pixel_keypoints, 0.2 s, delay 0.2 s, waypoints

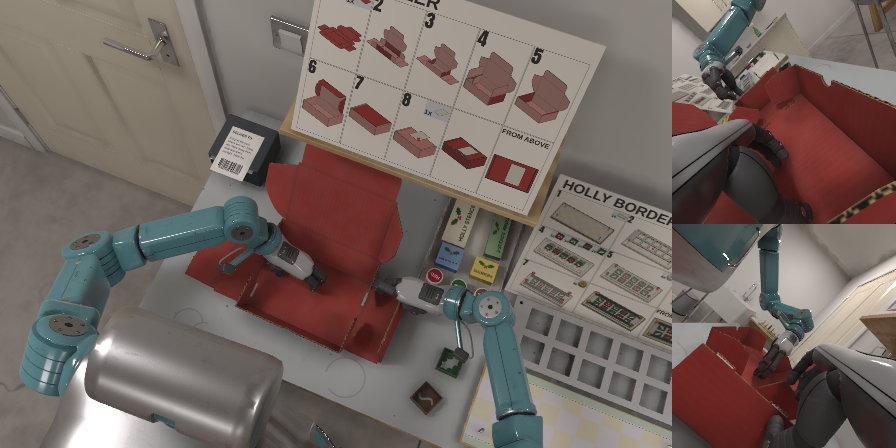R 107 147 1401, -45 15 88, -79 -52 -32, 29, tips 15 16 107, 16 76 108, 6 43 74. L -82 114 1475, 1 39 92, -94 -32 14, 59, tips 15 -8 124, 21 -83 125, 4 -82 125. Base. Camera 2281, 0 -39 -92

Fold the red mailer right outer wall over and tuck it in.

R579602509557617509536597507t501499500i500500500m500500500 L455553505443573504475591505t500497501i500500500m500500500 B500500500
